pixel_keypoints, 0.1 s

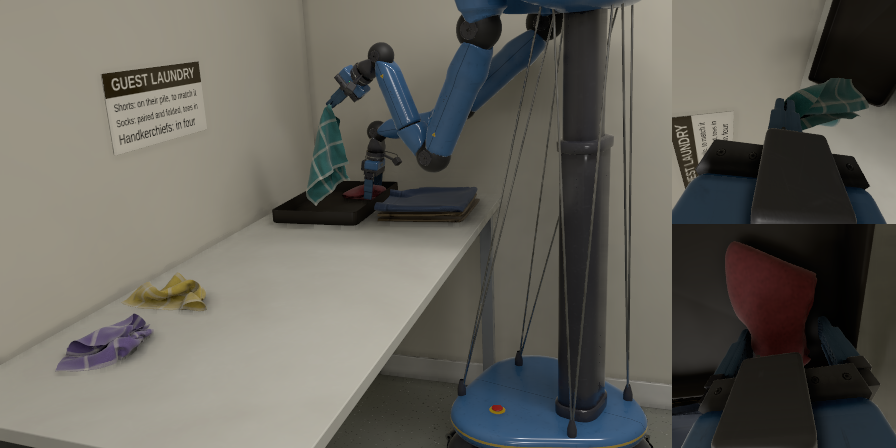R 132 -113 2554, -6 95 32, 37 -27 89, 92. L -12 -365 2139, -62 50 60, 63 77 1, 2. Base. Camera 601, -8 -96 -27

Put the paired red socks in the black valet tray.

R538399499530453497541441501 L520282500497321500494317500 B500500500
